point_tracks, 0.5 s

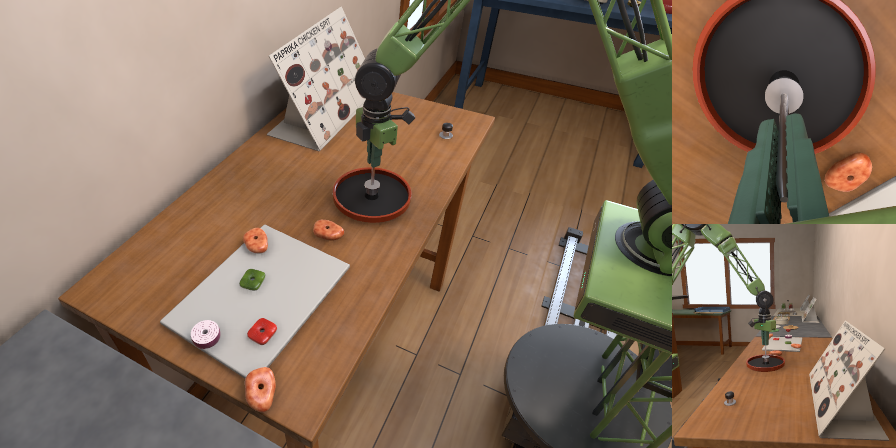R 94 -146 1180, 1 72 69, 47 61 -64, 7. Base. Camera 815, -1 -72 -69
0: (375.1, 122.9, 1.097)
1: (369.8, 161.8, 1.188)
2: (375.5, 167.5, 1.171)
base: (0.000, 0.000, 0.000)

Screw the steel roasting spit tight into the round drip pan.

0: (374.7, 123.0, 1.097)
1: (373.3, 162.4, 1.187)
2: (371.2, 167.0, 1.173)
